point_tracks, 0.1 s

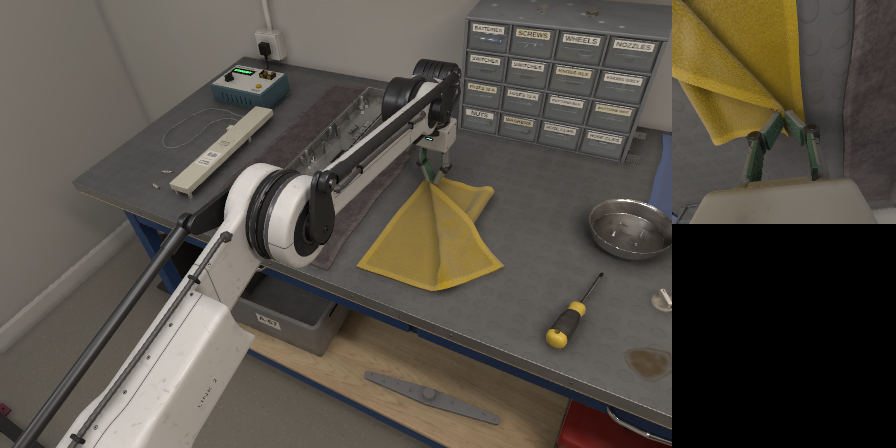R 224 -105 1141, 13 70 71, -83 -32 46, 3. Camera 1671, -11 -71 -69
0: (433.1, 134.4, 1.056)
1: (437.1, 178.7, 1.136)
2: (427.8, 175.9, 1.146)

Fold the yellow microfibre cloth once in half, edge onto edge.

0: (431.8, 134.9, 1.059)
1: (435.3, 178.8, 1.139)
2: (427.3, 176.4, 1.149)
